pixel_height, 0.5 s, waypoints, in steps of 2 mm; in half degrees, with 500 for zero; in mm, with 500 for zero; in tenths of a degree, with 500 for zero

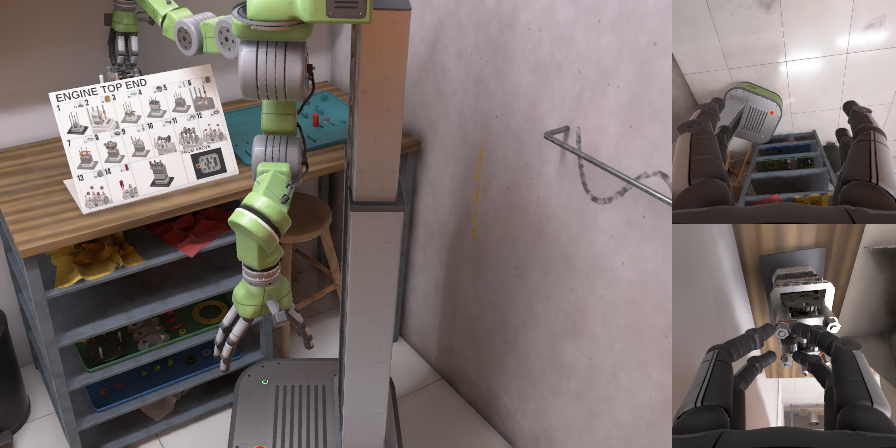R -578 754 1982, -15 99 -9, 52 0 -86, 19, tips 18 -17 147, 18 17 146, -18 18 147, -18 -17 146. L -101 857 942, 0 100 0, -92 0 -40, 126, tips 18 74 147, 18 -74 147, -18 -74 147, -18 74 147. Base. Camera 1782, 1 54 84, 100 -2 0

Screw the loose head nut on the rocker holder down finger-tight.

R125063514500403500499t500500500i500499500m500499500r500501500 L263346462 B500500500
